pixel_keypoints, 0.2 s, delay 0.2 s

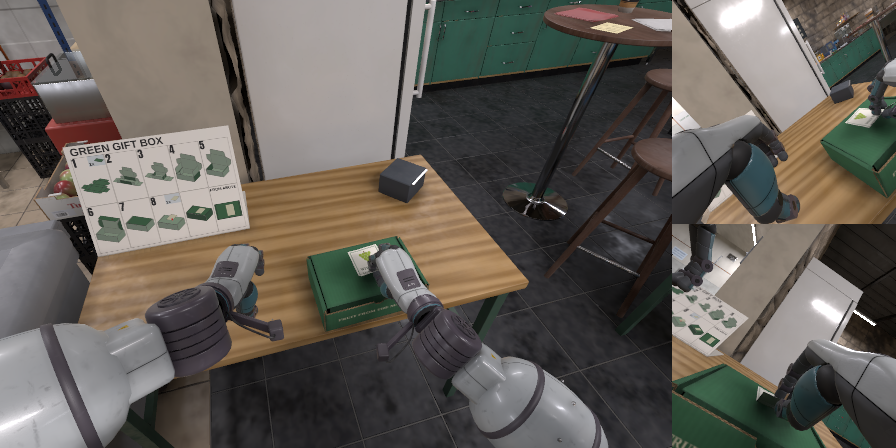R 94 103 784, -19 8 98, -21 -98 4, 0, tips 22 47 152, 30 65 154, 6 66 153. L -160 125 672, 0 46 89, 4 89 -46, 57, tips 21 -19 153, 30 -97 155, 6 -97 154. Base. Camera 1505, -1 -73 -68

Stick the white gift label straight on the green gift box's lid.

R552542518541576500537556513t500492500i500510500m500509500 L401563500415628498418564502t500500500i500500500m500500500 B500500500
